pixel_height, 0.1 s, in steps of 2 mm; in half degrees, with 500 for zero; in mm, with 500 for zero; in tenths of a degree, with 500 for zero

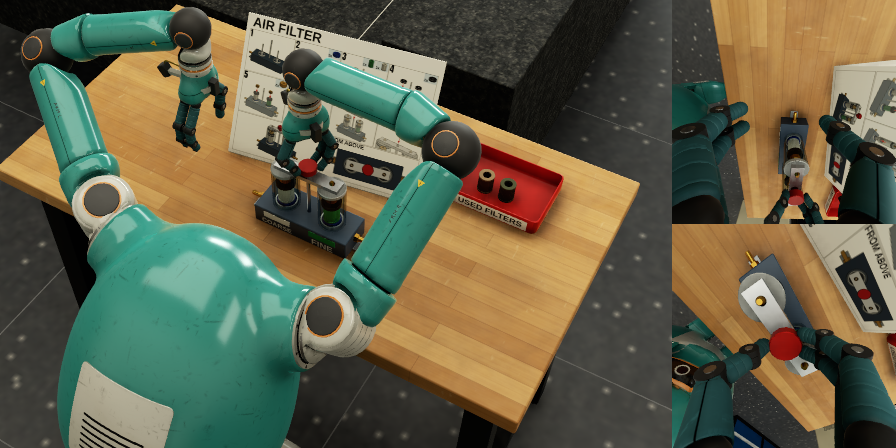R -53 1319 1241, 0 100 0, 85 0 52, 28, tips 0 -23 144, 12 22 146, -12 23 146. L -247 1290 1314, 1 100 0, 50 0 87, 79, tips 0 49 145, 12 -47 146, -12 -47 146. Base. Camera 2337, 0 77 64, 100 0 0

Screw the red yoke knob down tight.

R306164510500501500504t500497500i500503500m500503500 L204126524500500500499t500500500i500501500m500500500 B500500500
